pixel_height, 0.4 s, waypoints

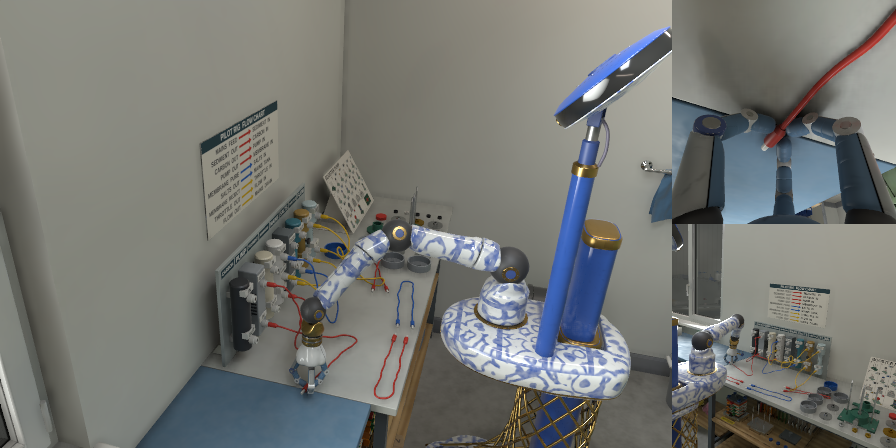R -50 1157 1312, -3 99 -16, 91 -4 -42, 16, tips 0 -19 133, 9 6 132, -16 9 133. Base. Camera 1158, 1 43 90, 100 -2 0

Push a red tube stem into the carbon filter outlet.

R307369065502510504484t500518489i480488482m522487483 B500500500
